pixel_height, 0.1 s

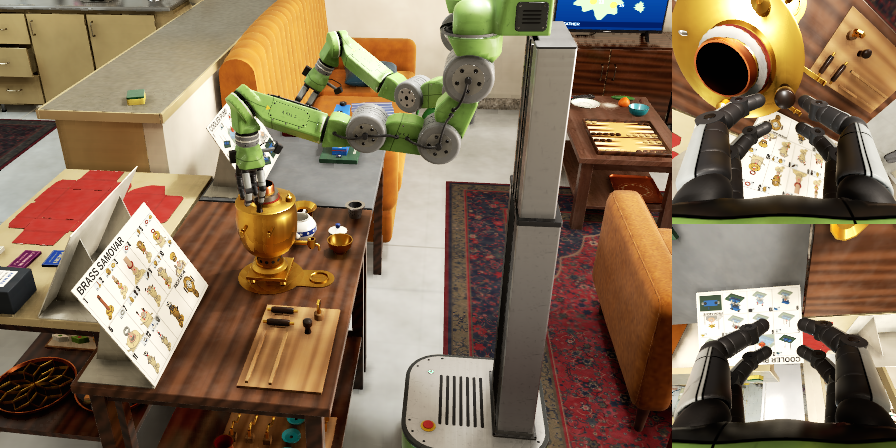R -132 782 2199, -51 85 10, -20 0 -98, 30, tips 18 -23 147, 18 23 146, -18 23 147, -18 -23 146. L -235 812 1605, -1 100 0, 36 0 -93, 36, tips 18 23 147, 18 -29 147, -18 -22 147, -18 23 147. Base. Camera 1111, -1 49 87, 100 2 0

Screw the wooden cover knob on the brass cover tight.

R300106329500500500501t500500500i500500500m500500500r500500500 L252197298501445500496t500500500i500505500m500500500r500500500 B500500500
